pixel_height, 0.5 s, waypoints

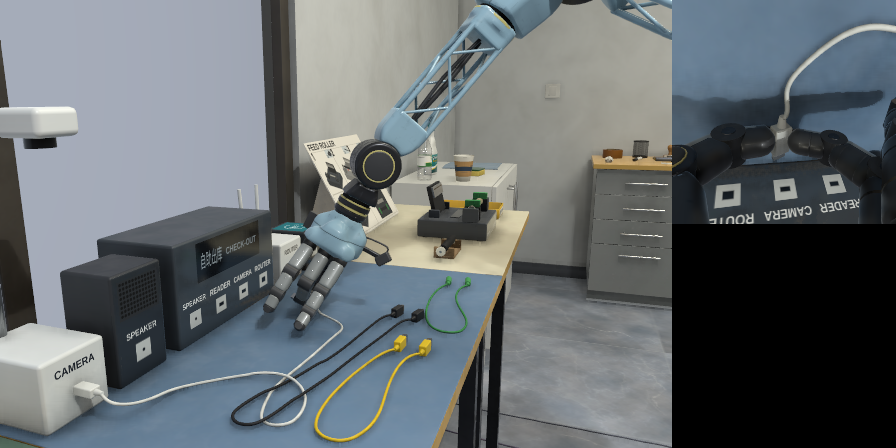R -62 356 994, -46 89 -4, -24 -17 -95, 10, tips 0 -20 158, 30 101 174, 0 13 160, -30 95 177. Camera 382, 0 21 98, 100 1 0

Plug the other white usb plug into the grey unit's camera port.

R304305017500500500490t500504498i500506496m500493496r500499500
